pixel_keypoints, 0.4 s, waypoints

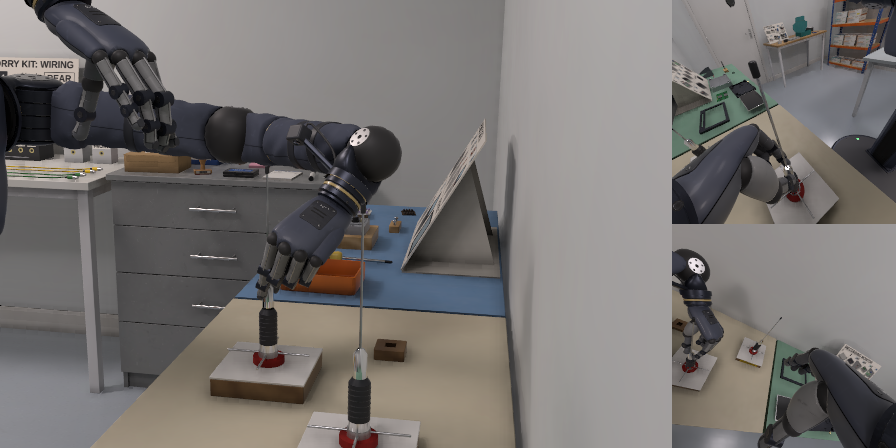R -224 -96 836, -1 97 23, 89 11 -43, 96, tips 15 -12 123, 21 106 124, 4 106 125, -13 107 122, -28 104 102. L -87 82 1034, -40 83 39, 44 -20 88, 5, tips 14 -32 124, 16 -58 126, 6 -45 63, -10 -42 56, -22 -42 51. Camera 450, 1 -97 -23

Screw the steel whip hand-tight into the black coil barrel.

R283187501 L473470538432587508437598499t501504500i499491499m500500502r500502503l500501501
